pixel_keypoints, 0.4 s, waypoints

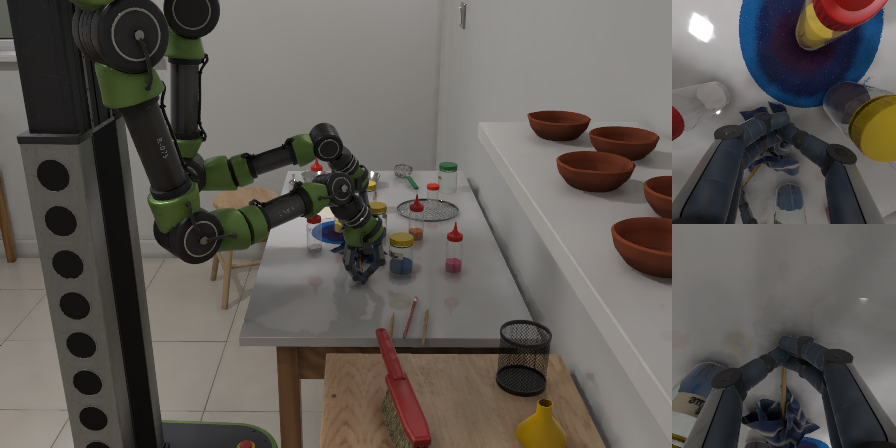R 63 120 1618, 1 89 45, -99 8 -14, 0, tips 0 -3 142, 12 3 144, -12 3 144. L 40 -1 1798, 1 93 37, 89 -17 42, 0, tips 0 2 141, 12 -3 143, -12 -7 145. Base. Camera 728, -1 -93 -37

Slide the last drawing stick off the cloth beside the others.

R527503499533571499520574498t500487503i500512502m500511502 L516431500518497500511499500t500488494i500509496m500515493 B500500500
